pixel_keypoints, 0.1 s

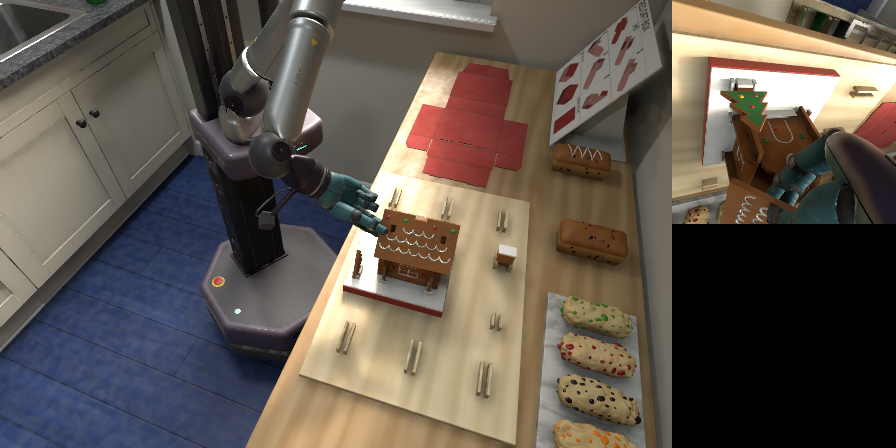R 82 10 796, 85 50 -17, 17 5 98, 1, tips 15 37 124, 23 53 125, 6 53 125, -10 43 56, -22 42 51. Base. Camera 1612, -1 -67 -74

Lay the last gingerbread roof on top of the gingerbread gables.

R487471511542519516541519509t502518493i498490496m499491495r500499500l501499501 B500500500
